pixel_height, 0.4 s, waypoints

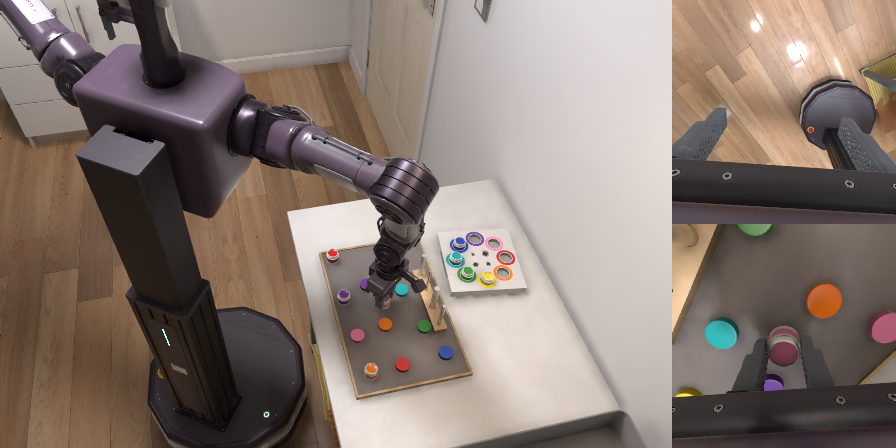R 141 1255 801, 0 100 0, -62 0 -78, 31. L -554 959 1447, 0 100 0, 92 0 -38, 110. Base. Camera 1302, 1 77 64, 100 -2 0

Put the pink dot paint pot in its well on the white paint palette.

R393270086500500500491 L128039342500500500500 B500500500
